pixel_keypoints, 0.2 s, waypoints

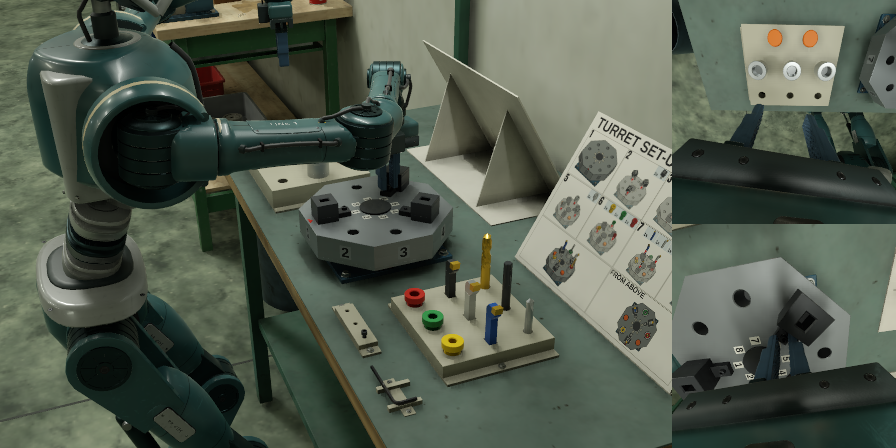R 100 -81 1601, 4 88 48, 92 -21 32, 13. L -113 -358 1764, 4 88 47, 12 47 -88, 54. Base. Camera 798, -4 -88 -47

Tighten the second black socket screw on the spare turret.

R550349500546440496555431504 L442164500 B500500500
